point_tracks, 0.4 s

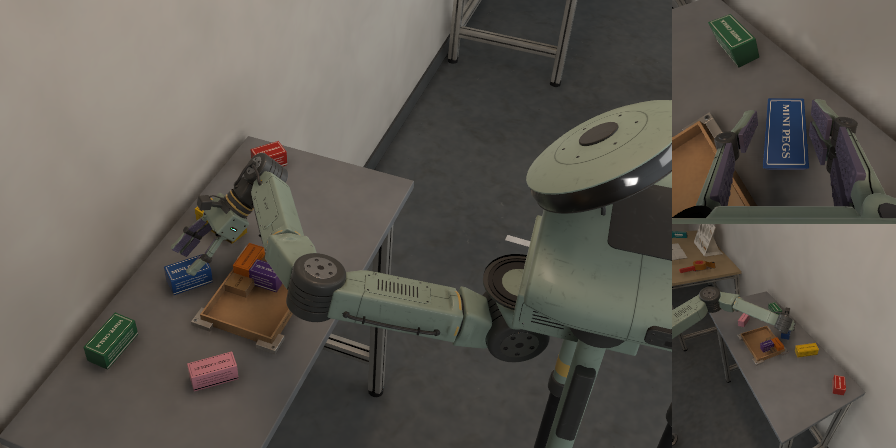R -312 71 1878, -68 71 20, -44 -61 66, 59. Camera 1404, 0 -73 -68
0: (225.2, 216.2, 1.854)
1: (194.3, 268.1, 1.852)
2: (182.0, 244.7, 1.904)

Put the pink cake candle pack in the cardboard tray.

0: (231.5, 227.4, 1.773)
1: (198.3, 280.0, 1.776)
2: (187.6, 257.6, 1.822)
